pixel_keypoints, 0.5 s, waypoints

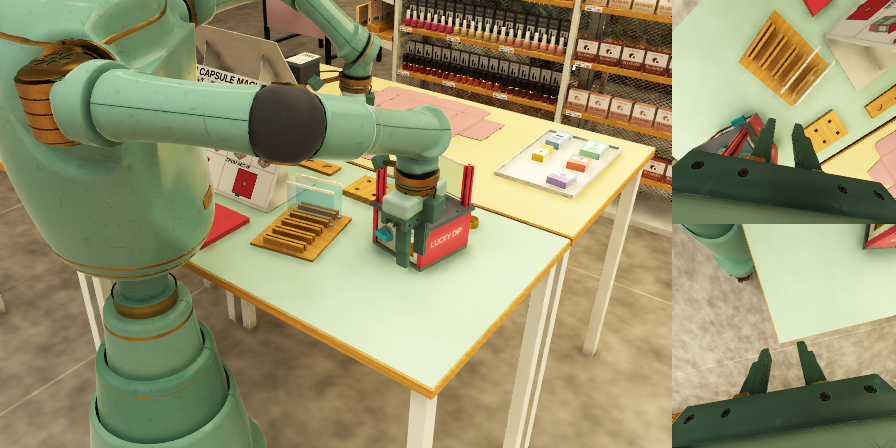R 122 47 1095, 0 86 52, 65 -40 65, 37. L 26 -179 1473, -9 85 51, -1 -52 86, 24. Base. Camera 831, 0 -85 -52

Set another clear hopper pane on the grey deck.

R578444500 L472348537478416534468427538 B500500500
